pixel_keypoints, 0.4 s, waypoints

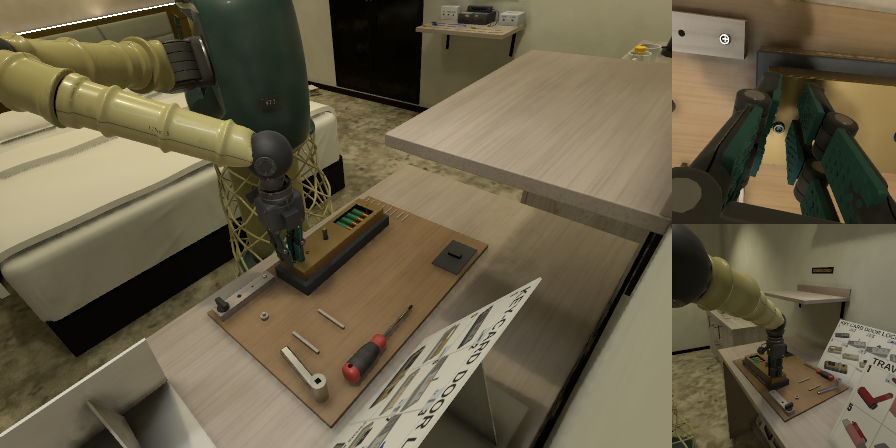R -98 61 817, 9 79 61, 79 -43 44, 16. Base. Camera 620, -9 -79 -61

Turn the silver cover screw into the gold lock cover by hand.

R440475496448548497453539495 B500500500
